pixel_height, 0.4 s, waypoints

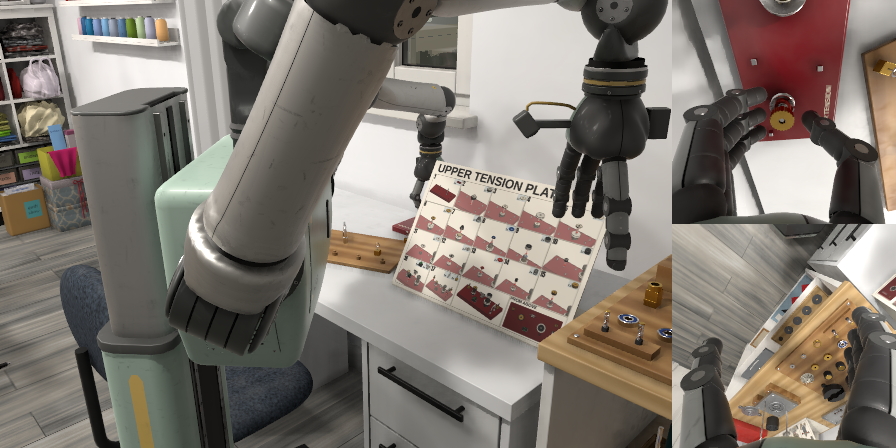R 280 253 629, 0 100 0, 11 0 99, 126, tips 0 -75 145, 23 74 147, 0 74 147, -23 74 147. L 237 557 1576, 0 100 0, -85 0 -53, 36, tips 0 28 145, 23 -26 146, 0 -26 147, -23 -26 147. Base. Camera 629, -1 35 94, 100 4 0

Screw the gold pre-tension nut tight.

R595226376500500500500 L429206071500414500499t500500500i500500500m500500500r500500500
